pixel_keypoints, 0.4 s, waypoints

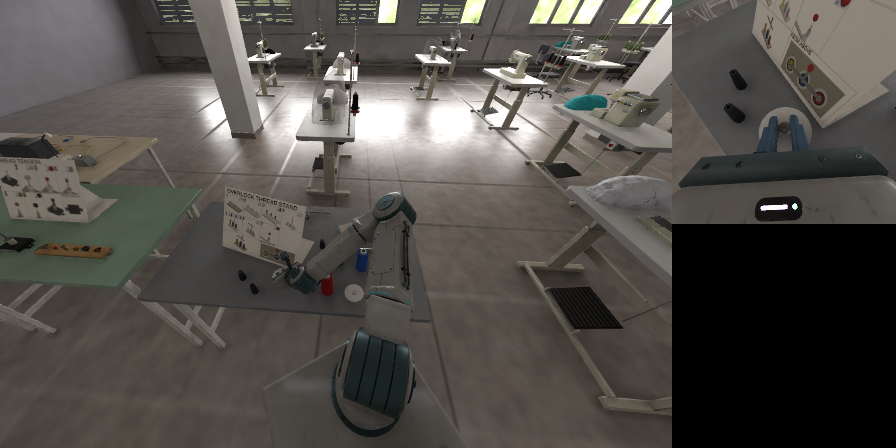R -221 199 909, -53 8 84, 72 -48 50, 17. Base. Head -27 44. Camera 867, 0 -72 -70

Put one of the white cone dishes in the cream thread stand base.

R471533457462528482468526469 B500500500 E500500
